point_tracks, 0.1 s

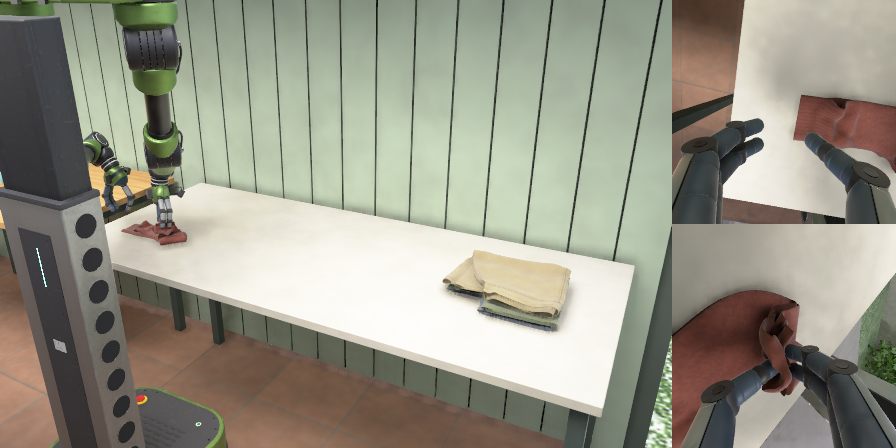R -591 5 2057, 21 95 -25, 47 -32 -82, 2, tips 0 -9 143, 12 9 147, -12 10 147. L -779 -62 2156, 2 92 39, 93 12 -33, 44, tips 0 31 145, 12 -30 147, -12 -29 147. Base. Camera 856, -2 -92 -39
0: (159.1, 192.0, 2.087)
1: (163.2, 225.4, 2.066)
2: (164.7, 223.4, 2.048)
3: (0.000, -0.009, 0.143)
4: (0.012, 0.009, 0.147)
5: (-0.012, 0.010, 0.147)
10: (114.3, 174.4, 2.109)
11: (127.0, 206.9, 2.146)
12: (112.6, 204.9, 2.167)
13: (0.000, 0.031, 0.145)
14: (0.012, -0.030, 0.147)
15: (-0.012, -0.029, 0.147)
base: (0.000, 0.000, 0.000)

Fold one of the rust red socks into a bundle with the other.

0: (159.8, 194.8, 2.103)
1: (163.9, 227.7, 2.079)
2: (165.3, 225.8, 2.063)
3: (0.000, 0.013, 0.131)
4: (0.012, -0.013, 0.136)
5: (-0.012, -0.012, 0.136)
10: (114.3, 174.4, 2.109)
11: (127.0, 206.9, 2.146)
12: (112.7, 204.9, 2.167)
15: (-0.012, -0.030, 0.147)
